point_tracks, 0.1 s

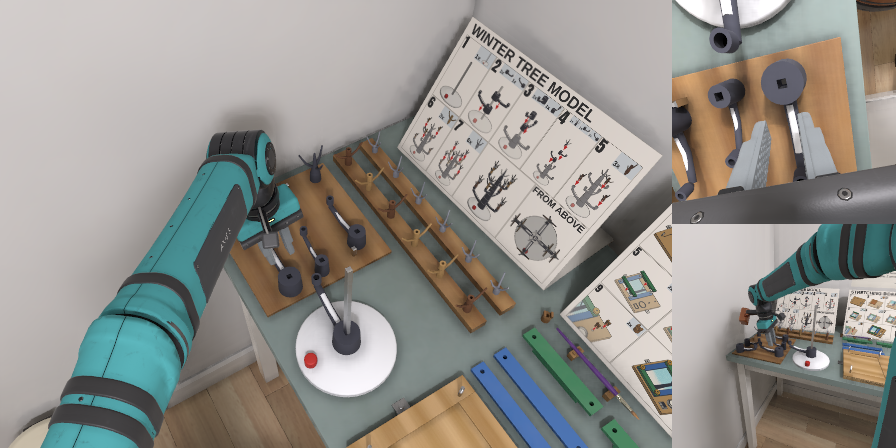R -98 48 1023, 17 62 76, -85 49 -21, 26. Base. Camera 925, 0 -58 -81
0: (259.8, 205.6, 0.931)
1: (289.8, 243.9, 1.028)
2: (266.6, 257.2, 1.018)
base: (0.000, 0.000, 0.000)

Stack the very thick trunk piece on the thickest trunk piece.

0: (258.3, 204.4, 0.937)
1: (287.7, 242.6, 1.033)
2: (264.6, 255.7, 1.023)
